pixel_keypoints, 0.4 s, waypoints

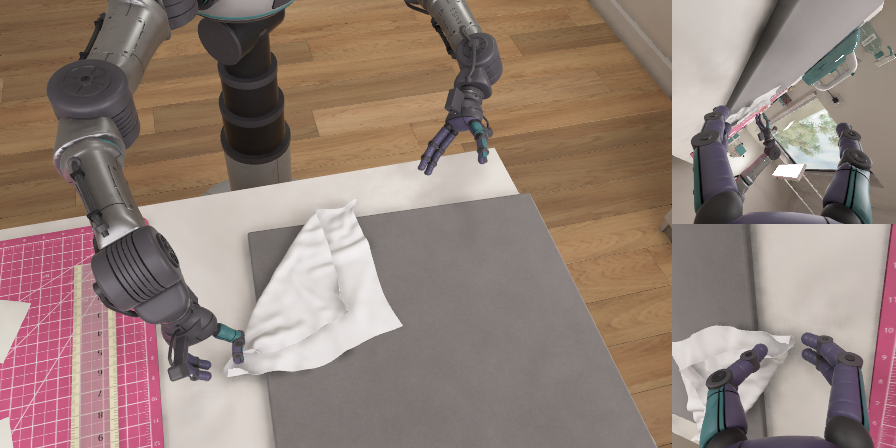R -130 157 640, 31 68 67, -93 35 8, 28, tips 0 -19 96, 8 19 97, -8 20 97. L 163 -86 791, -29 91 -30, 64 -5 -77, 83, tips 0 50 95, 8 -49 96, -8 -49 96. Camera 1510, 3 -58 -82

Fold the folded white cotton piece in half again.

R301637550395710506370722532t500501501i500499500m500499500 Lt500500500i500500500m500500500
